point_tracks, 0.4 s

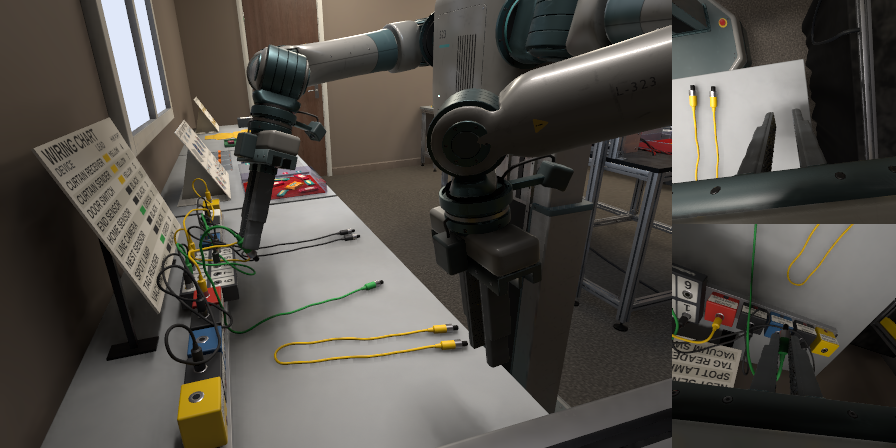R -135 25 632, -21 98 5, 52 16 -84, 14. L 182 144 485, 22 89 40, 26 34 -90, 24. Base. Camera 447, -6 -93 -36
0: (263.1, 163.1, 0.626)
1: (244.4, 237.2, 0.646)
2: (251.7, 241.3, 0.618)
10: (479.6, 257.7, 0.438)
11: (498.9, 355.7, 0.465)
12: (476.6, 333.1, 0.505)
base: (0.000, 0.000, 0.000)

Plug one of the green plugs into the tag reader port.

0: (241.8, 215.6, 0.630)
1: (201.7, 284.3, 0.619)
2: (207.4, 288.4, 0.604)
10: (479.6, 257.8, 0.438)
11: (498.9, 355.8, 0.465)
12: (476.5, 333.2, 0.505)
